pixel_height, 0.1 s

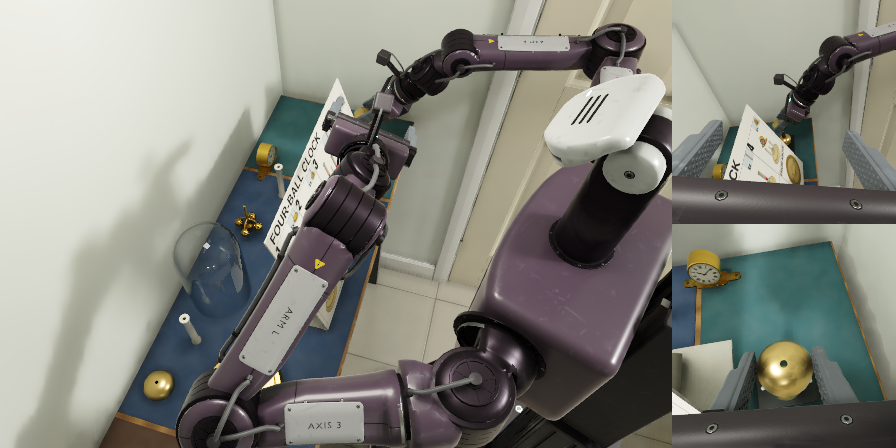R 64 891 937, -62 74 25, 37 0 93, 50. L 57 594 608, 16 36 92, 92 27 -27, 110. Base. Camera 1017, 0 82 57, 100 0 0

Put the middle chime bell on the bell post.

R364120104500500500492 L373119423 B500500500
